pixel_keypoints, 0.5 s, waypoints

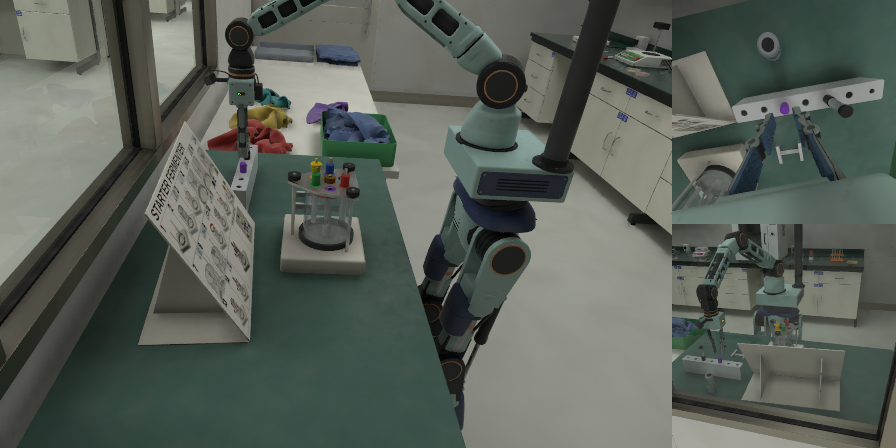R -244 -204 1300, -7 86 50, -13 -50 85, 32. Base. Camera 642, 8 -86 -50

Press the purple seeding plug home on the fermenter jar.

R406325505407397505407386505 B500500500
